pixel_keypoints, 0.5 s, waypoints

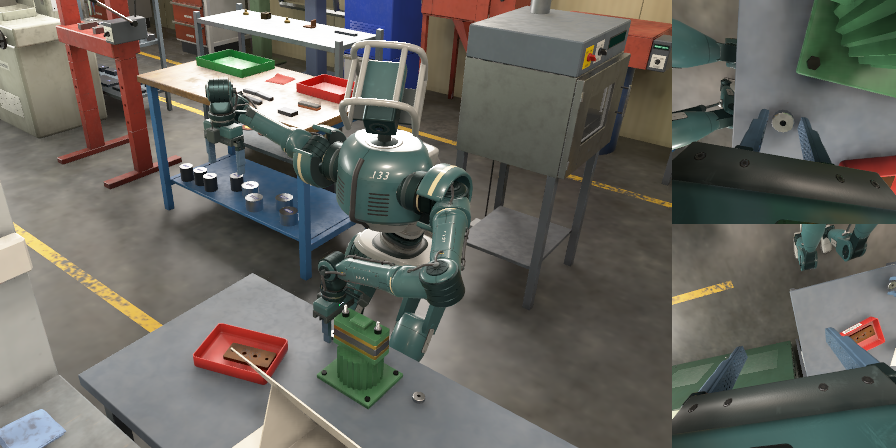R -303 -165 1697, 0 87 50, 76 33 -57, 110. L -5 285 1610, 0 87 49, -65 38 -66, 42. Base. Camera 1867, 0 -87 -50

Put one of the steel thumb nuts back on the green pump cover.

R386348500 L497604500495662509500657492 B500500500
